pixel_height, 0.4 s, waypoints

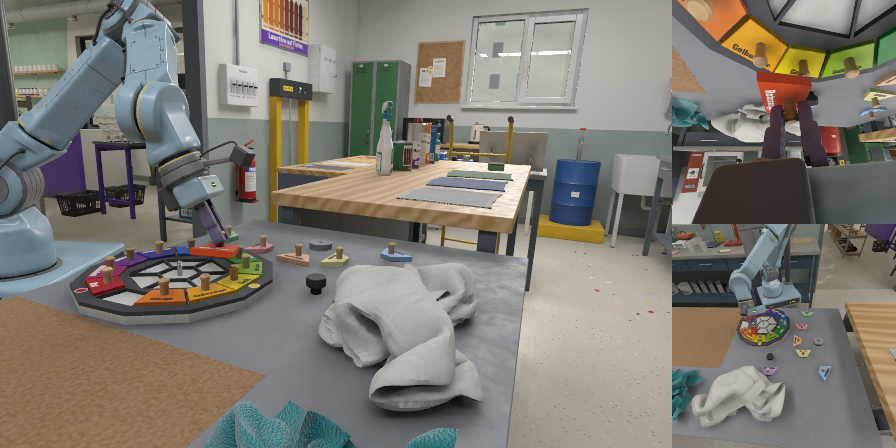R -169 165 613, 45 89 -7, -2 9 100, 14. Base. Camera 268, 1 23 97, 100 -3 0

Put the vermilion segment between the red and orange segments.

R132247092497516501496 B500500500
